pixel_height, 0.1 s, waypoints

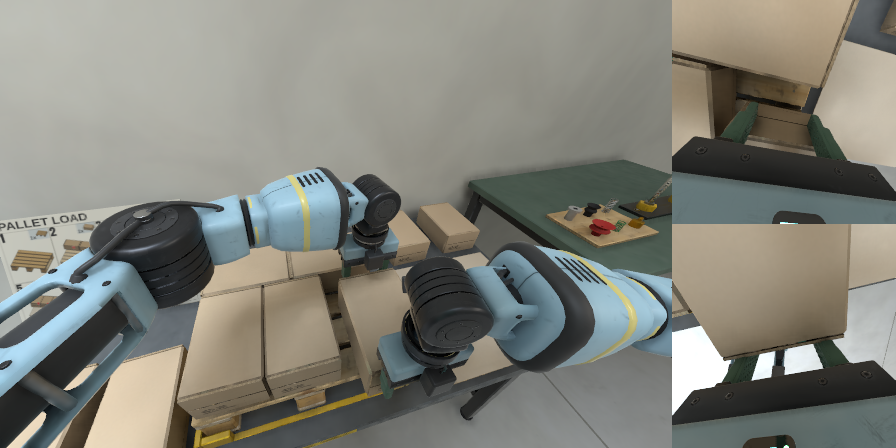R 118 427 152, 1 100 -1, 97 -1 26, 70. L 62 424 358, -1 100 2, 97 1 25, 70. Base. Camera 612, 0 60 80, 100 0 0

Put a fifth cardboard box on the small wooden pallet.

R408376179502501501499 L366283179499502499499 B500500500
